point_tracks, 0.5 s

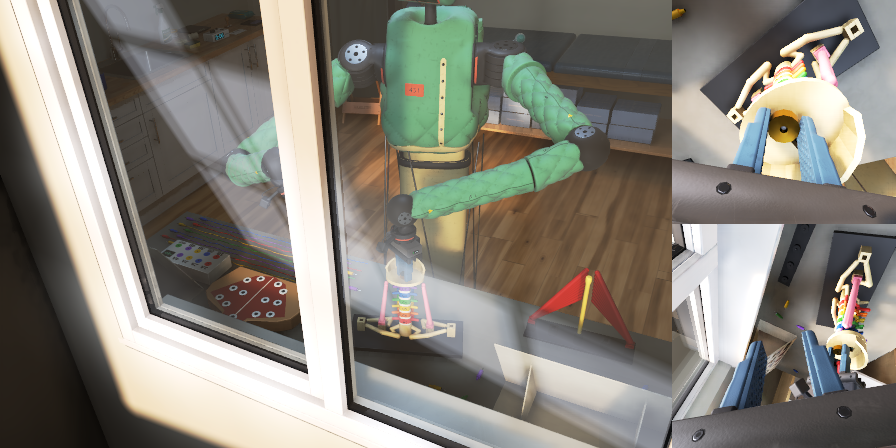R -57 26 1669, 45 88 14, 1 -17 99, 34. L 194 141 1782, 8 85 53, -49 -43 76, 26. Base. Camera 2097, -7 -85 -53
0: (292.8, 192.6, 1.651)
1: (313.1, 234.7, 1.642)
2: (314.0, 231.1, 1.695)
10: (402.6, 237.4, 1.719)
11: (398.8, 268.9, 1.799)
12: (408.1, 276.8, 1.764)
base: (0.000, 0.000, 0.000)

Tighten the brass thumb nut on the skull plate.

0: (292.7, 192.6, 1.651)
1: (313.0, 234.8, 1.642)
2: (313.9, 231.1, 1.695)
10: (402.4, 237.4, 1.719)
11: (396.4, 267.9, 1.805)
12: (410.3, 277.7, 1.761)
